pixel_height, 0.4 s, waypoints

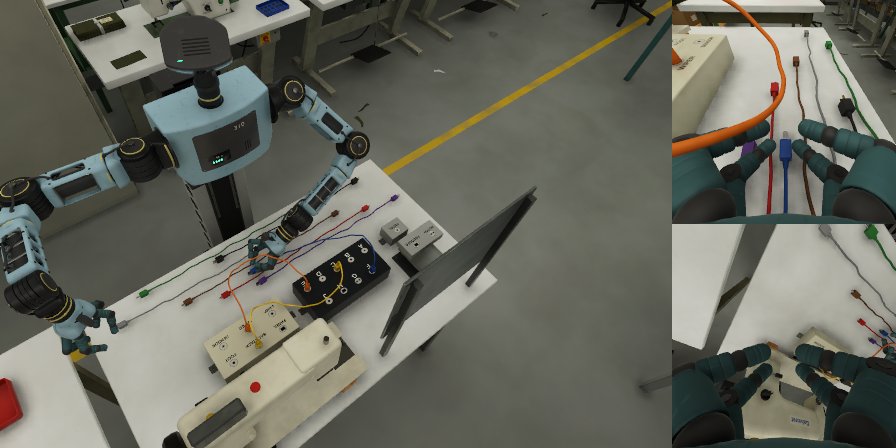R -501 1009 331, 25 97 -8, 30 0 95, 20, tips 19 -19 109, 19 18 108, -19 21 131, -19 -21 131. L -205 1253 664, -68 50 -53, -61 0 79, 24, tips 19 20 109, 19 -20 109, -19 -17 131, -19 17 131. Base. Camera 1306, 5 83 56, 100 -6 0

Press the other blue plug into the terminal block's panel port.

R101335297500499500501t500500500i500500501m500500500r500500500 L252264045500500500501t500500500i500500500m500499500r500500500 B500500500
